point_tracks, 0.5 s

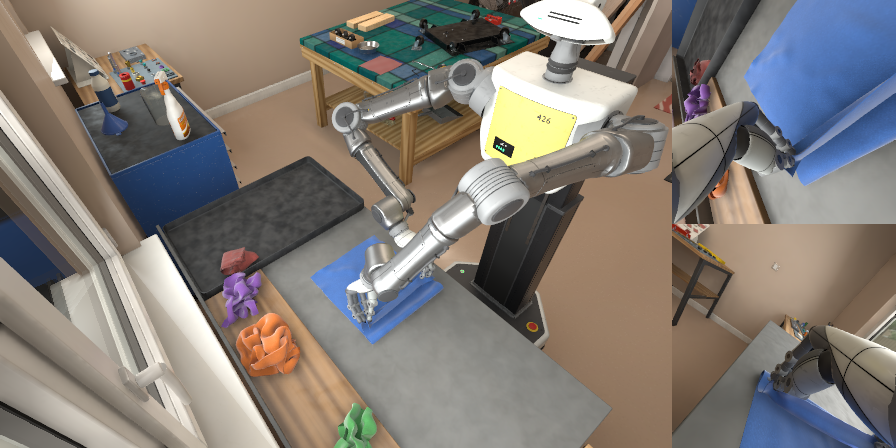R 289 150 1230, 31 86 39, 50 20 -84, 0, tips 17 43 135, 28 52 135, 6 54 135, -11 51 132. L 90 268 1137, 14 95 28, 59 15 -79, 0, tips 17 -42 135, 25 -54 136, 7 -55 136, -11 -51 131. Base. Camera 1061, -7 -69 -72
0: (417.9, 238.2, 1.183)
1: (424.4, 269.5, 1.239)
2: (428.8, 271.4, 1.222)
3: (0.017, 0.043, 0.135)
4: (0.028, 0.052, 0.135)
5: (0.006, 0.054, 0.135)
6: (-0.011, 0.051, 0.132)
10: (361.0, 277.4, 1.104)
11: (368.2, 316.1, 1.129)
12: (363.7, 313.8, 1.145)
13: (0.017, -0.042, 0.135)
14: (0.025, -0.054, 0.136)
15: (0.007, -0.055, 0.136)
16: (-0.011, -0.051, 0.131)
base: (0.000, 0.000, 0.000)

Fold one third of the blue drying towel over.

0: (414.8, 241.1, 1.205)
1: (422.6, 272.3, 1.257)
2: (426.9, 274.0, 1.239)
3: (0.020, 0.067, 0.125)
4: (0.022, 0.040, 0.130)
5: (0.006, 0.047, 0.132)
10: (359.0, 279.4, 1.127)
11: (366.7, 318.2, 1.145)
12: (362.3, 316.2, 1.161)
13: (0.020, -0.066, 0.125)
14: (0.021, -0.039, 0.130)
15: (0.006, -0.047, 0.132)
16: (-0.011, -0.052, 0.131)
